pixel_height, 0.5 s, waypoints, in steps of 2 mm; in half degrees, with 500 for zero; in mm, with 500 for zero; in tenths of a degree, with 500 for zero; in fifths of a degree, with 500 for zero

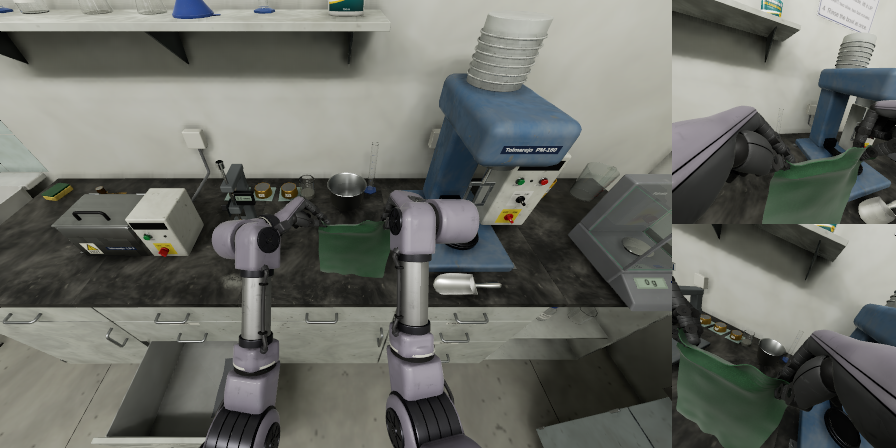R 123 459 450, -25 94 24, 0 -25 97, 0, tips 13 40 124, 21 50 125, 5 45 124, -12 43 55, -28 40 51. L -29 461 450, 75 64 16, 0 24 -97, 0, tips 11 -48 124, 21 -49 125, 5 -55 127, -12 -43 55, -28 -40 51. Base. Head 0 46. Camera 1624, 0 72 70, 100 0 0

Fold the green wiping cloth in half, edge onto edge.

R385221583500500500500t509543474i498475487m500481487r500500500l500500500 L323221582500500500500t511458473i498524487m500524484r500500500l500500500 B429506499
